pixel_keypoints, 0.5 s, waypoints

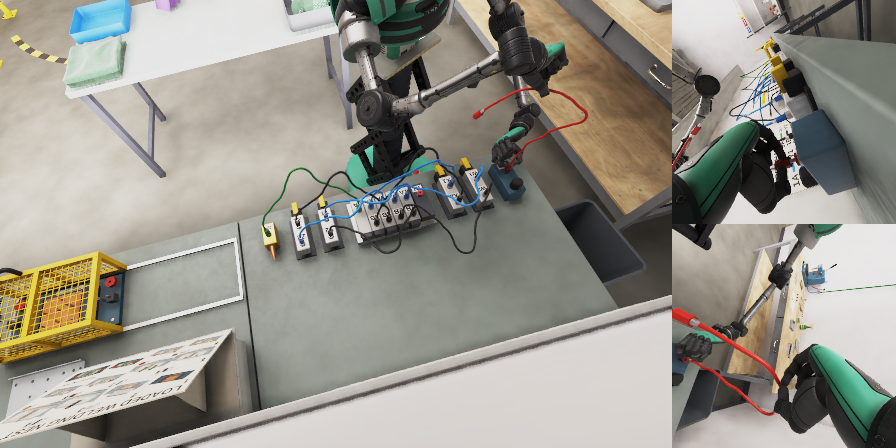R 493 -314 747, 71 48 51, 30 -87 40, 0, tips 17 38 108, 19 53 109, 7 46 62, -10 43 56, -22 42 51. L 572 -185 1055, 8 95 -31, 100 -6 7, 1, tips 12 -35 106, 18 -57 108, 7 -45 62, -11 -43 56, -22 -41 51. Base. Camera 992, -9 -45 -89

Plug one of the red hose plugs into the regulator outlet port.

R688240500t501510494i502491494m500500500r500500500l500500500 L661371512672418512669418513t506486492i504516488m500500500r500500500l501501501 B500500500
